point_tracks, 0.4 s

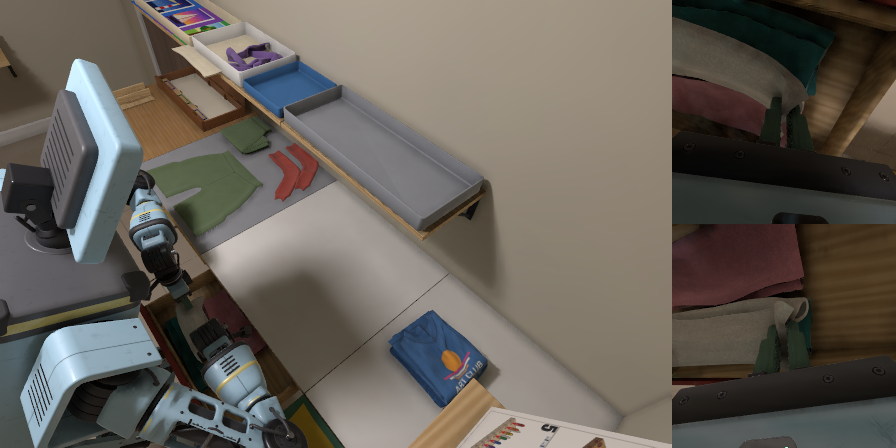R -325 374 1084, -13 51 85, 62 71 -33, 10. L -460 247 1189, 12 75 66, -63 -45 63, 8. Base. Camera 1831, 3 -66 -75
0: (213.9, 345.4, 0.982)
1: (217.1, 351.4, 1.089)
2: (222.7, 360.1, 1.079)
10: (170.7, 277.6, 1.110)
11: (184.5, 300.3, 1.198)
12: (188.1, 305.6, 1.180)
base: (0.000, 0.000, 0.000)

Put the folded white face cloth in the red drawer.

0: (211.9, 348.9, 0.985)
1: (216.9, 354.4, 1.093)
2: (221.7, 361.8, 1.084)
10: (169.3, 281.0, 1.113)
11: (184.2, 302.5, 1.202)
12: (187.7, 307.7, 1.185)
